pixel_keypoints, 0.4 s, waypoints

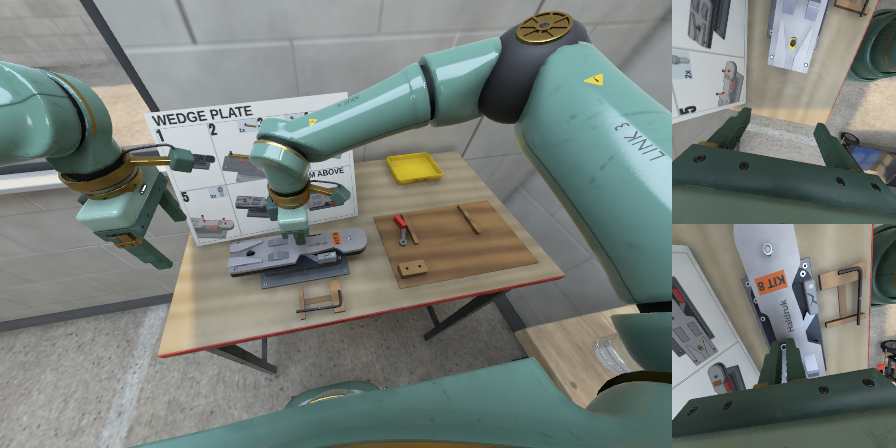R -77 27 481, -1 62 79, 14 78 -61, 8. L -281 22 380, 0 62 79, 17 78 -61, 88. Base. Head -10 52. Camera 480, 0 -62 -79

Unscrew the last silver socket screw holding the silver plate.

R455457497460513486468519510 L281438501 B500500500 E500499
